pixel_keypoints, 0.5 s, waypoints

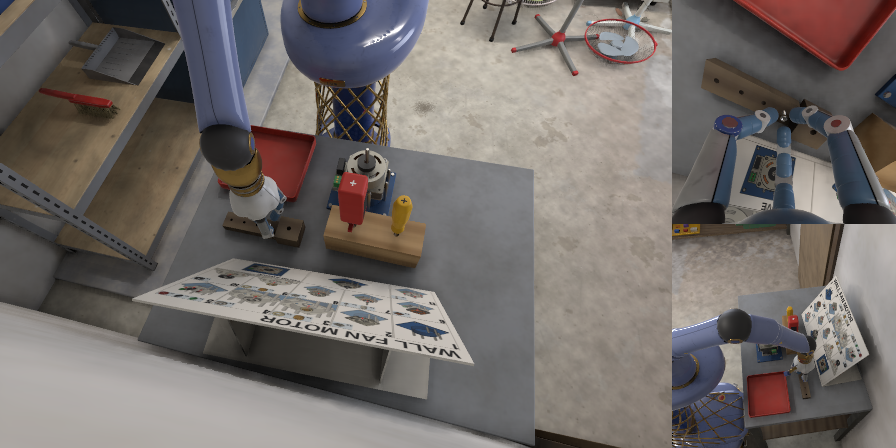R -143 -5 720, 4 43 90, 97 21 -15, 17, tips 0 -16 147, 14 8 147, -14 8 147. Base. Camera 688, -5 -43 -90

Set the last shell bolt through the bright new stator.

R417455514425496511438500512t500503500i497499500m503499500 B500500500
